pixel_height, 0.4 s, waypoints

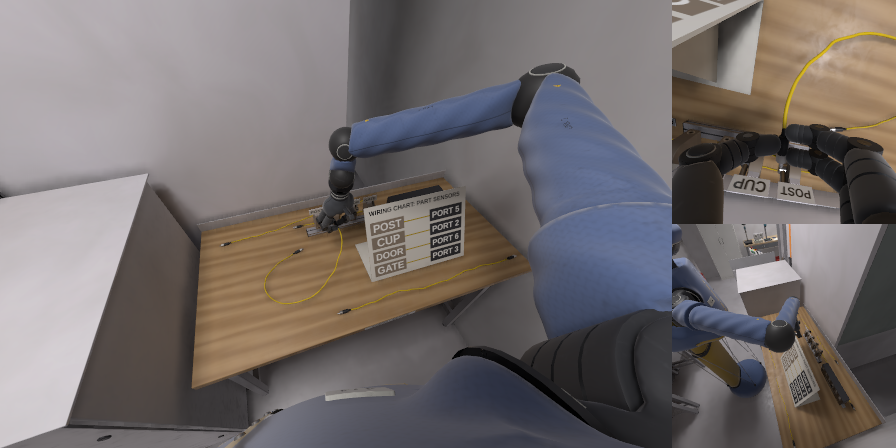R -2 685 603, -7 99 13, -89 0 -46, 5, tips 0 -15 158, 15 11 160, -15 13 159. Base. Head -15 48. Camera 848, 0 75 66, 100 0 0

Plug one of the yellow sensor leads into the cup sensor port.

R341231090480509490495t500508495i500493496m500493497 B500500500
